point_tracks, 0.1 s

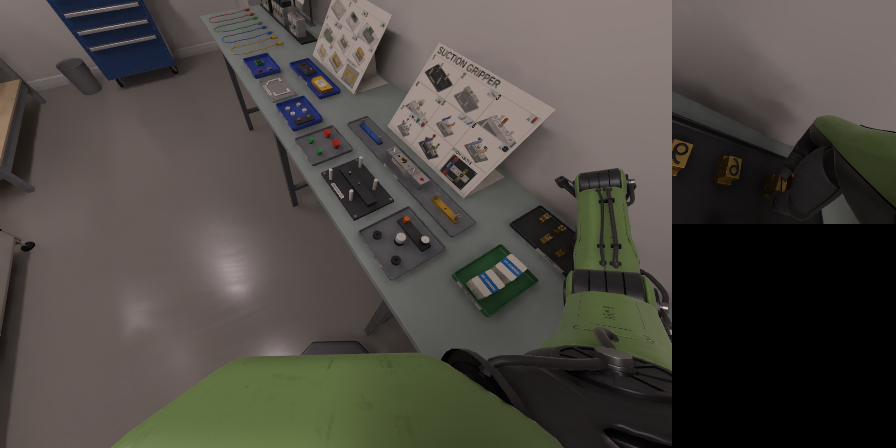R 670 54 657, 2 77 64, 100 -4 3, 6, tips 15 32 125, 16 63 125, 6 43 74, -10 40 66. Base. Head -1 58. Camera 623, 0 -53 -85
0: (613.9, 207.2, 0.580)
1: (577.3, 243.2, 0.656)
2: (586.7, 242.8, 0.657)
3: (0.015, 0.032, 0.125)
4: (0.016, 0.063, 0.125)
5: (0.006, 0.043, 0.074)
6: (-0.010, 0.040, 0.066)
base: (0.000, 0.000, 0.000)
head: (-0.021, 1.014)

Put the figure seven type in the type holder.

0: (623.2, 196.6, 0.559)
1: (587.0, 235.6, 0.634)
2: (594.3, 235.0, 0.635)
3: (0.016, 0.046, 0.120)
4: (0.018, 0.050, 0.120)
5: (0.006, 0.043, 0.071)
6: (-0.010, 0.040, 0.063)
